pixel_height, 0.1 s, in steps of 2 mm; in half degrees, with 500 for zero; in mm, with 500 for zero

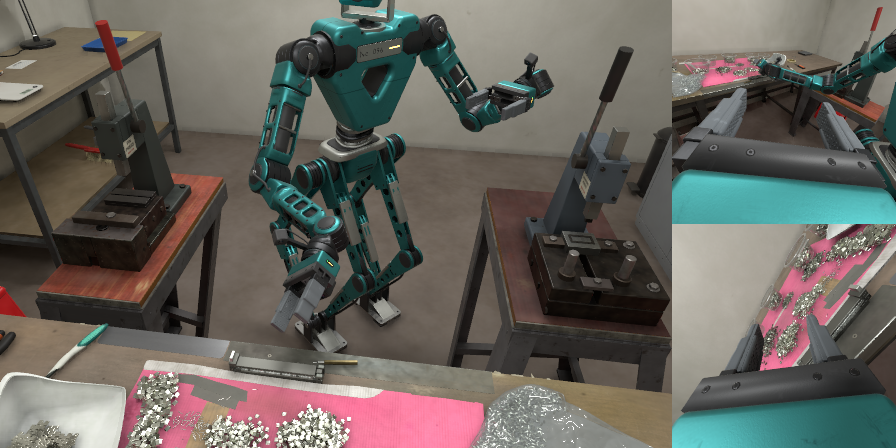R -71 612 594, -32 16 -93, -63 70 34, 58. L 370 446 1131, -78 7 -62, -62 5 78, 94. Camera 1464, 1 57 82, 100 -1 0

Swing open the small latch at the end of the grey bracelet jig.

R292321421511514498500 L487107509
